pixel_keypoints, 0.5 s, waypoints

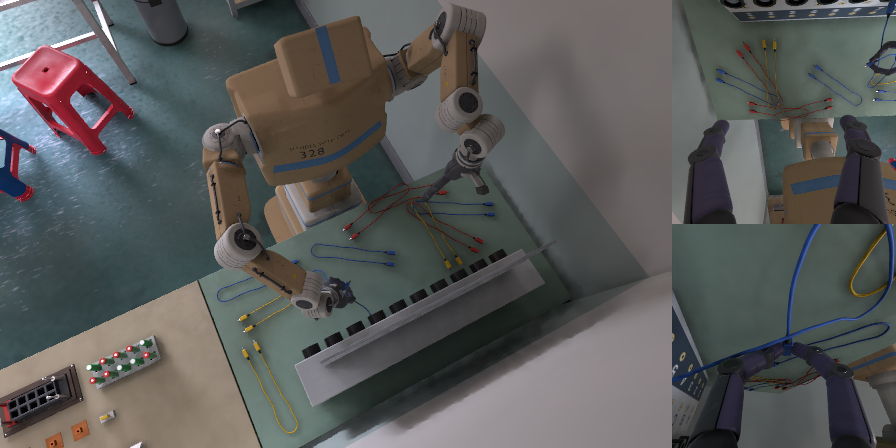R 31 199 1281, 34 -5 94, -73 -64 23, 6, tips 0 -7 144, 0 15 145. L 293 -97 1047, -1 34 94, -89 42 -16, 126, tips 0 75 146, 0 -74 147. Base. Camera 2144, 1 -35 -94

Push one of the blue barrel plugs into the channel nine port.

R493597435511592439507586438t500516492i500475487 L627408500588459500636425500 B500500500
